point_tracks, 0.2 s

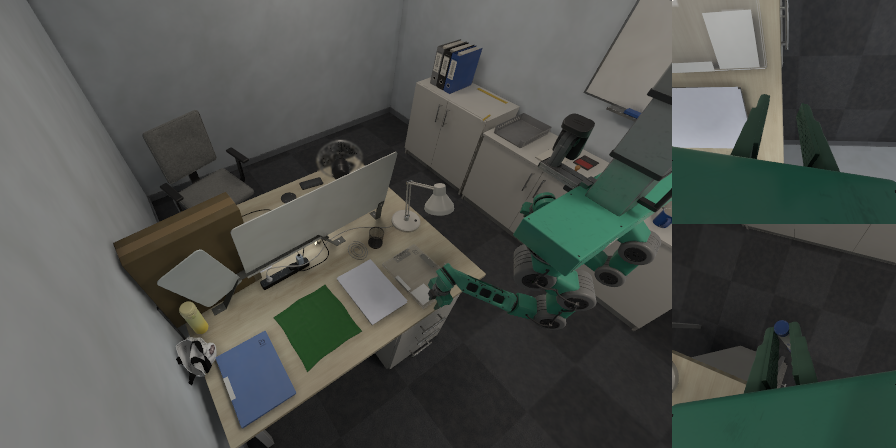R 958 -39 1643, 23 20 95, 90 31 -29, 16. L 430 351 1446, -1 63 78, 30 74 -60, 36. Base. Camera 2219, -1 -66 -75
0: (534.7, 209.5, 1.528)
1: (522.6, 214.0, 1.648)
2: (530.3, 216.2, 1.638)
10: (439.6, 289.9, 1.352)
11: (435.8, 308.4, 1.429)
12: (429.6, 297.1, 1.462)
base: (0.000, 0.000, 0.000)

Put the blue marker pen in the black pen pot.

0: (534.7, 209.5, 1.528)
1: (524.2, 214.5, 1.645)
2: (528.6, 215.8, 1.640)
10: (439.5, 289.9, 1.352)
11: (435.7, 308.4, 1.429)
12: (429.6, 297.1, 1.462)
base: (-0.018, 0.061, 0.053)
